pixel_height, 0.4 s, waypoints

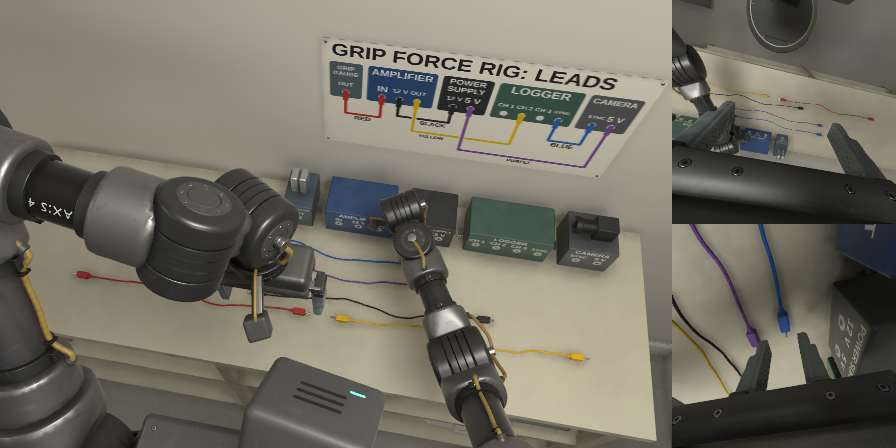R 182 1177 546, 27 96 -4, 13 0 99, 32. L -85 688 266, 0 100 0, -98 0 18, 110. Base. Camera 1235, 0 88 47, 100 1 0

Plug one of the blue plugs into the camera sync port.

R417257054501507502500 L271296547 B500500500
